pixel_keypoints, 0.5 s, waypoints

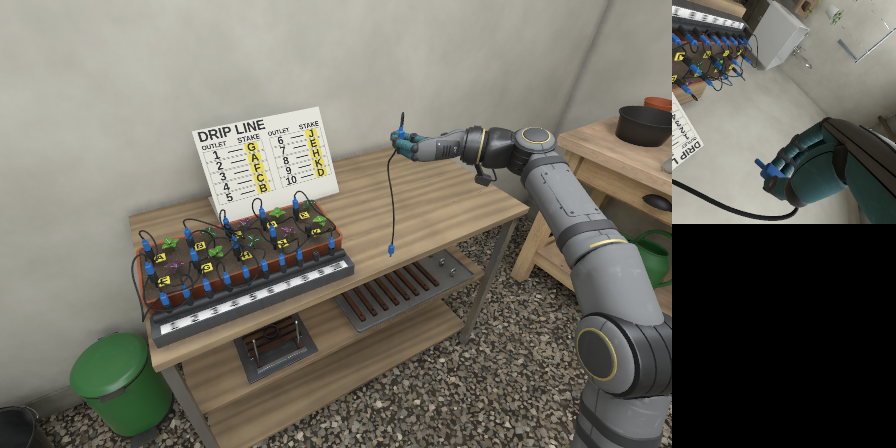R 124 -162 668, -53 -49 70, -85 33 -41, 8, tips 13 29 104, 18 49 105, 4 50 105. Base. Camera 1544, 0 -78 -63

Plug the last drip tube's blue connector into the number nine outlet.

R612405500569369498561372503t501514495i499491496m500494498 B434547501
